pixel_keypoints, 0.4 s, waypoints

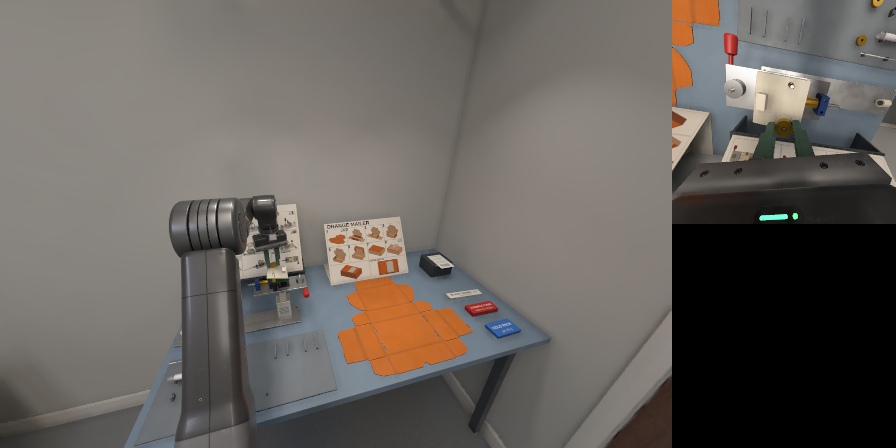R -235 146 838, 0 91 40, -87 19 -45, 23. Camera 707, 0 -92 -40

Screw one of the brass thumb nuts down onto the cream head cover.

R433514500444553504429560495
